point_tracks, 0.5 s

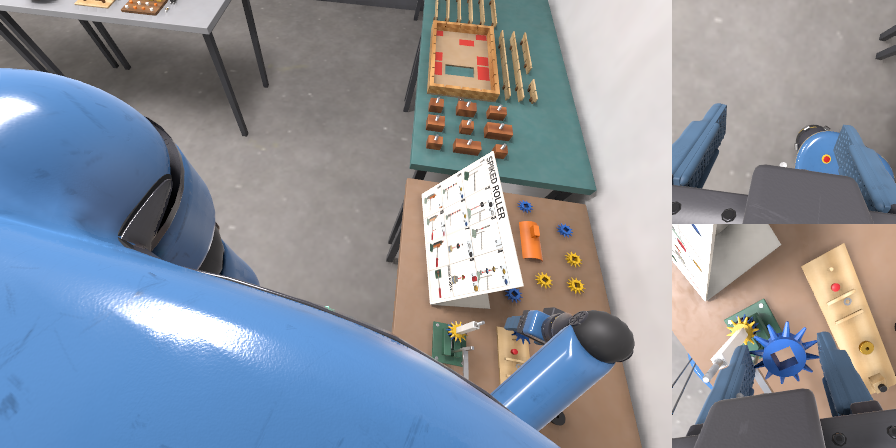R 428 242 666, 9 31 95, 89 41 -22, 56. L -365 15 766, 8 4 100, 98 17 -8, 94. Base. Camera 1747, 0 -45 -89
0: (557.2, 332.1, 0.553)
1: (507.1, 322.0, 0.674)
2: (541.4, 338.3, 0.658)
10: (164.5, 227.5, 0.647)
11: (215.5, 232.4, 0.761)
12: (174.2, 225.0, 0.771)
base: (0.000, 0.000, 0.000)

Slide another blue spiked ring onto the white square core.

0: (517.5, 321.2, 0.556)
1: (475.7, 313.5, 0.677)
2: (506.3, 328.4, 0.662)
10: (164.6, 227.4, 0.647)
11: (215.5, 232.4, 0.761)
12: (174.3, 224.9, 0.771)
